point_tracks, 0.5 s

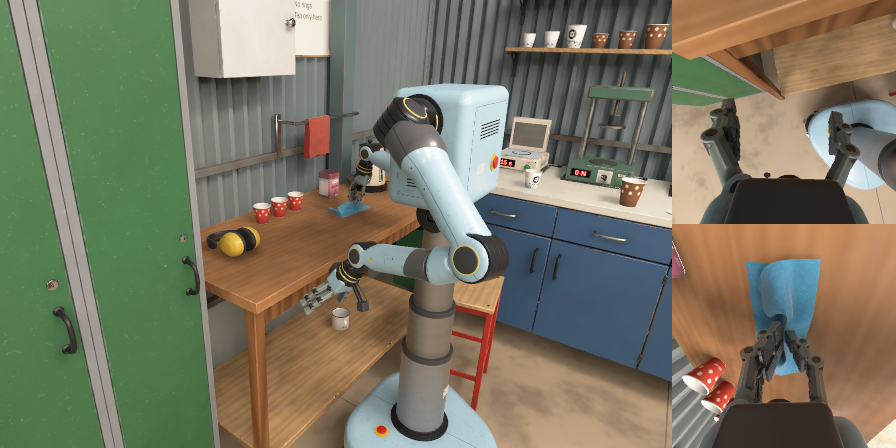R 78 -97 1926, -25 83 50, 78 48 -40, 3. L -39 226 1270, -49 65 59, 74 -5 67, 104. Camera 1449, 2 -93 -36
0: (361.1, 175.6, 1.866)
1: (351.1, 199.0, 1.931)
2: (355.4, 201.5, 1.922)
10: (342.2, 279.0, 1.199)
11: (337.3, 299.8, 1.311)
12: (303.7, 307.2, 1.228)

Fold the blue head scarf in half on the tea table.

0: (377.6, 181.5, 1.827)
1: (360.0, 199.0, 1.902)
2: (363.6, 202.8, 1.897)
10: (342.3, 279.0, 1.199)
11: (337.4, 299.8, 1.311)
12: (303.8, 307.2, 1.228)
